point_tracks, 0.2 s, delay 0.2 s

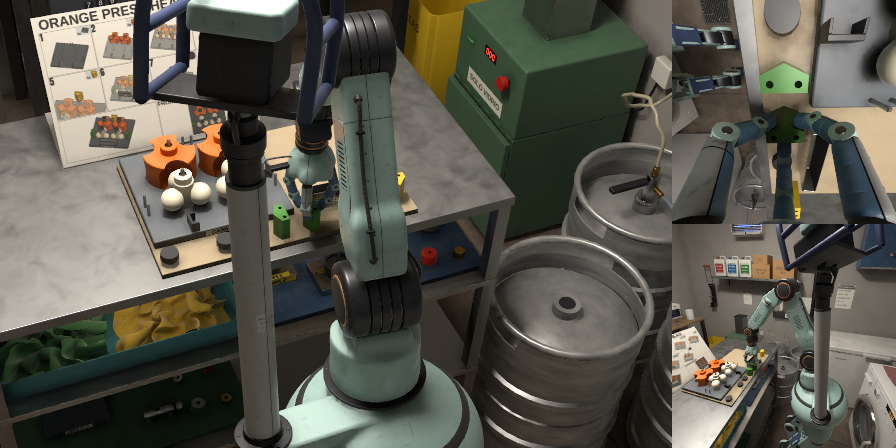R -51 -34 2046, -5 72 69, 13 -68 72, 25, tips 0 -19 148, 18 10 147, -18 11 148. Base. Camera 1444, 4 -73 -69
0: (310.1, 156.5, 1.963)
1: (306.3, 213.1, 2.029)
2: (309.9, 197.2, 2.062)
3: (0.000, -0.019, 0.148)
4: (0.018, 0.010, 0.147)
5: (-0.018, 0.011, 0.148)
base: (0.000, 0.000, 0.000)

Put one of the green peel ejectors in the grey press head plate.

0: (310.1, 156.6, 1.963)
1: (307.0, 210.0, 2.036)
2: (309.2, 200.3, 2.056)
3: (0.000, -0.007, 0.142)
4: (0.004, 0.002, 0.140)
5: (-0.003, 0.002, 0.139)
